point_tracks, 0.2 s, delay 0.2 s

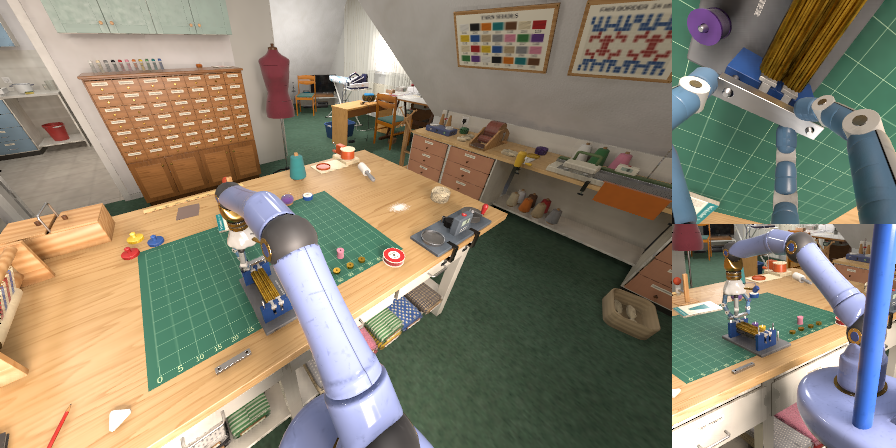R -283 125 810, 0 80 60, -82 35 -46, 48, tips 0 -62 147, 13 10 147, -14 10 147. Camera 689, 0 -80 -60
0: (240.6, 232.7, 0.738)
1: (258.9, 256.9, 0.826)
2: (238.6, 265.5, 0.794)
3: (0.000, -0.062, 0.147)
4: (0.013, 0.010, 0.147)
5: (-0.014, 0.010, 0.147)

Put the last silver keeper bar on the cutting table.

0: (240.0, 231.2, 0.735)
1: (256.3, 256.5, 0.819)
2: (240.4, 263.2, 0.795)
3: (0.000, -0.055, 0.146)
4: (-0.002, 0.006, 0.140)
5: (0.000, 0.006, 0.140)
